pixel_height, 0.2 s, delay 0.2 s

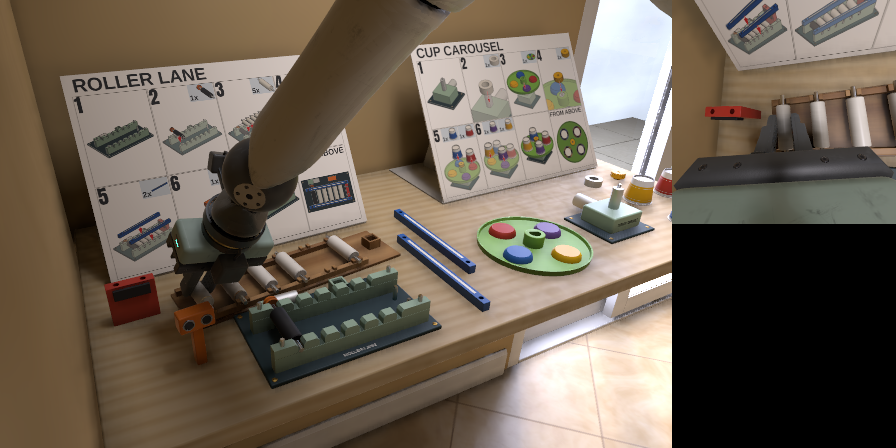R -177 390 565, -46 83 32, 81 23 55, 18. Base. Camera 425, 0 47 88, 100 -1 0

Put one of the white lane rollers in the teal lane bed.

R228263079491505515491 B500500500
